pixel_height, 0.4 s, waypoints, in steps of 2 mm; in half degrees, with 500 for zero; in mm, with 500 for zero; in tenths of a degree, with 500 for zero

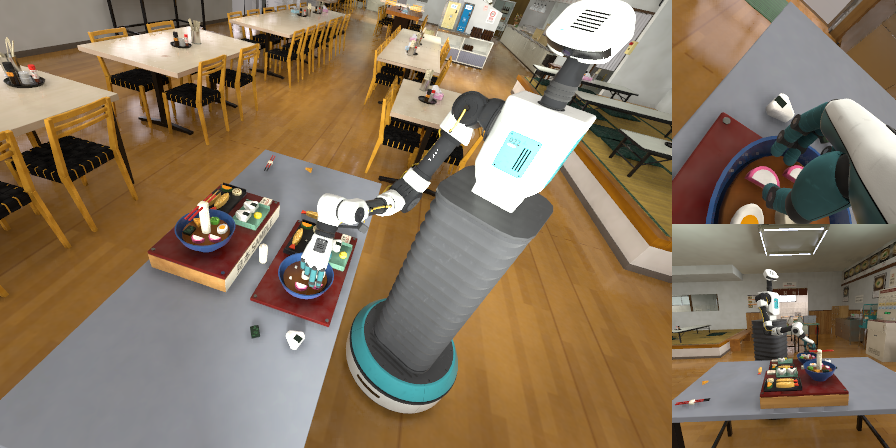R 73 734 610, 0 100 -2, -26 -1 -97, 26, tips 15 27 125, 24 68 126, 6 67 125, -10 40 66, -21 39 59. Base. Camera 1602, 11 64 76, 99 -17 0

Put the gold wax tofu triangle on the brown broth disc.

R313265446500513500515t500491500i500508500m500508500r500500500l500500500 B500500500
